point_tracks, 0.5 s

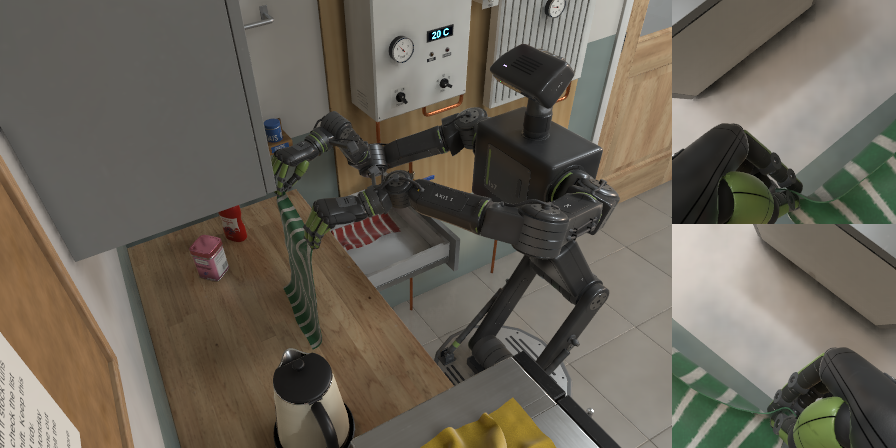R -136 -83 1313, -39 90 21, -66 -12 -74, 0, tips 16 47 122, 22 55 126, 3 53 124, -12 49 122, -28 51 109. L -54 30 1165, -52 74 42, 83 31 47, 0, tips 15 -43 125, 24 -53 127, 2 -46 125, -13 -47 122, -28 -49 109. Base. Camera 2002, -9 -78 -62
0: (298.8, 145.7, 1.289)
1: (283.7, 190.7, 1.321)
2: (277.8, 189.4, 1.306)
3: (0.016, 0.047, 0.122)
4: (0.022, 0.055, 0.126)
5: (0.003, 0.053, 0.124)
6: (-0.012, 0.049, 0.122)
7: (-0.028, 0.051, 0.109)
10: (338.7, 195.0, 1.114)
11: (314.5, 237.7, 1.170)
12: (306.8, 235.0, 1.161)
13: (0.015, -0.043, 0.125)
14: (0.024, -0.053, 0.127)
15: (0.002, -0.046, 0.125)
16: (-0.013, -0.047, 0.122)
17: (-0.028, -0.049, 0.109)
base: (0.000, 0.000, 0.000)

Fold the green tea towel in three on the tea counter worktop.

0: (309.8, 147.5, 1.303)
1: (297.1, 192.1, 1.342)
2: (291.3, 191.4, 1.327)
3: (0.019, 0.067, 0.111)
4: (0.020, 0.039, 0.119)
5: (0.004, 0.048, 0.122)
6: (-0.012, 0.050, 0.122)
10: (350.4, 195.2, 1.133)
11: (329.4, 238.1, 1.192)
12: (321.7, 236.0, 1.183)
13: (0.018, -0.073, 0.111)
14: (0.019, -0.034, 0.118)
15: (0.005, -0.040, 0.122)
